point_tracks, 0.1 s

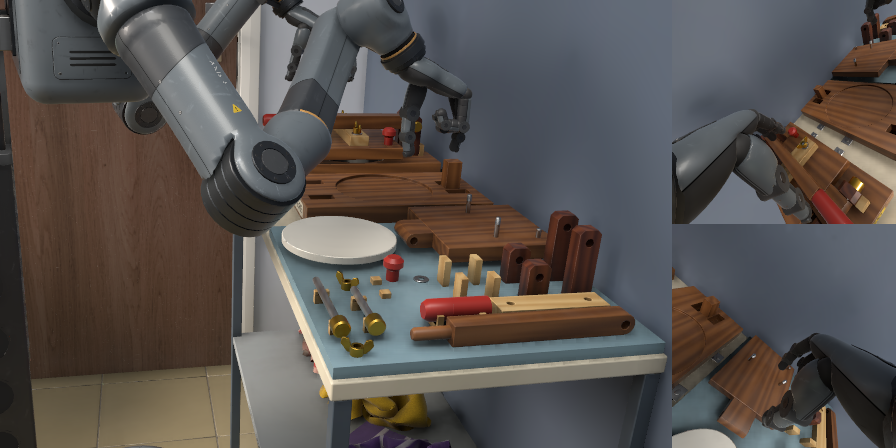R 149 -118 1138, 1 96 29, 96 -9 26, 42, tips 17 3 124, 26 79 125, 6 44 75, -13 40 67. L -32 -297 1533, 2 95 31, -100 -1 8, 96, tips 17 13 122, 29 -106 123, 6 -107 125, -18 -107 121. Base. Camera 1246, 6 -94 -34
0: (438.1, 60.7, 1.103)
1: (416.4, 144.8, 1.131)
2: (455.3, 142.0, 1.146)
3: (0.017, 0.003, 0.124)
4: (0.026, 0.079, 0.125)
5: (0.006, 0.044, 0.075)
6: (-0.013, 0.040, 0.067)
10: (317.3, 11.0, 1.496)
11: (289.8, 73.7, 1.537)
12: (347.8, 73.3, 1.528)
13: (0.017, 0.013, 0.122)
14: (0.029, -0.106, 0.123)
15: (0.006, -0.107, 0.125)
16: (-0.018, -0.107, 0.121)
base: (0.000, 0.000, 0.000)

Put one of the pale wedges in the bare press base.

0: (455.2, 88.4, 1.081)
1: (439.9, 174.1, 1.107)
2: (474.0, 170.8, 1.115)
3: (0.017, 0.011, 0.123)
4: (0.025, 0.067, 0.125)
5: (0.006, 0.043, 0.075)
6: (-0.013, 0.040, 0.066)
10: (341.5, 16.1, 1.522)
11: (319.0, 78.4, 1.577)
12: (372.5, 76.6, 1.533)
